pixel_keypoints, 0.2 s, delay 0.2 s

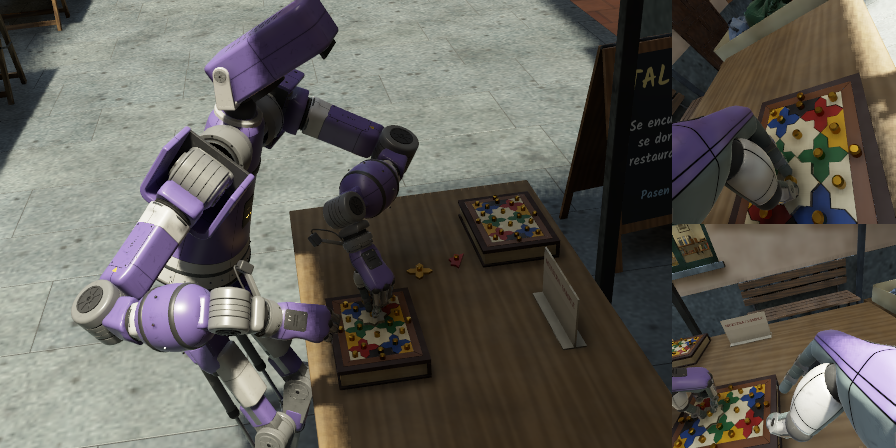R -27 179 1505, 23 23 94, 97 5 -25, 15, tips 15 26 124, 15 68 125, 6 44 74, -10 40 66. L 78 183 1755, 6 83 55, -58 -42 69, 1, tips 15 -34 124, 16 -56 126, 7 -45 63, -10 -43 56. Base. Camera 1135, -9 -85 -51

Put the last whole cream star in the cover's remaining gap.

R467632500477643499492646500t500500500i500500500m500500500r500500500 L533561501533625500537630502t501490497i502509498m500500500r500500500
